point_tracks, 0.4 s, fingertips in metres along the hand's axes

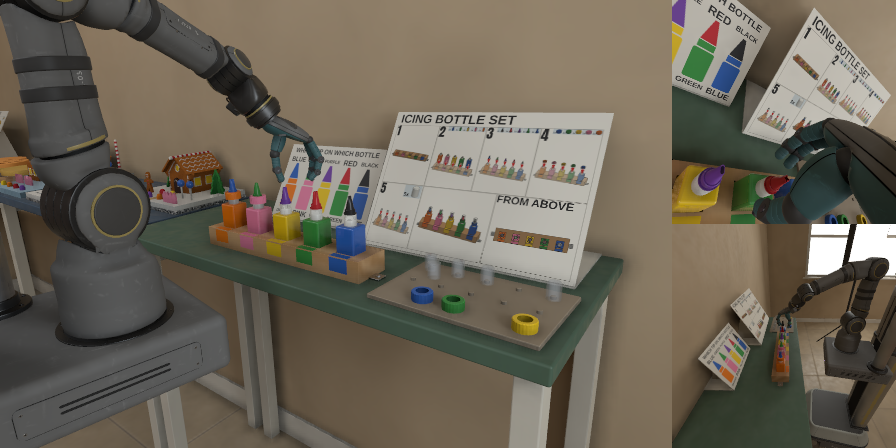R -75 -91 902, 4 96 29, 96 -11 26, 43, tips 13 12 104, 20 67 105, 5 67 105. Base. Camera 329, -4 -96 -28
0: (290.9, 108.1, 0.867)
1: (278.1, 175.8, 0.893)
2: (311.3, 172.8, 0.910)
3 thumb: (0.013, 0.012, 0.104)
4 index: (0.020, 0.067, 0.105)
5 middle: (0.005, 0.067, 0.105)
base: (0.000, 0.000, 0.000)

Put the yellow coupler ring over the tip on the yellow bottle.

0: (335.7, 108.7, 0.791)
1: (319.8, 182.3, 0.820)
2: (356.3, 179.8, 0.830)
3 thumb: (0.012, 0.012, 0.104)
